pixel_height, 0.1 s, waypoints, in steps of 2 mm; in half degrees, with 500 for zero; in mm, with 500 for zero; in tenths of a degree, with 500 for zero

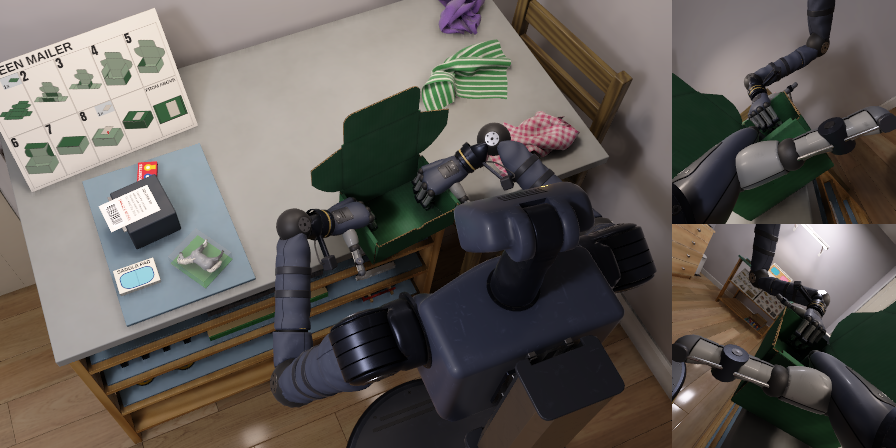R 207 1496 944, -31 94 -12, -83 -34 -44, 20, tips 121 -2 33, 20 37 110, 7 30 100, -7 30 101, -27 40 96. L 69 1482 863, 30 94 16, -82 35 -45, 26, tips 122 -1 31, 20 -41 114, 5 -41 114, -11 -41 112, -26 -46 101. Base. Camera 2307, 0 86 52, 100 0 0

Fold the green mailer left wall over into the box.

R425211397494500500499t500500500i500501501m500498498r500500499l500498499 L362235410499499500484t500500500i500507495m501504496r502506496l500511494 B500500500
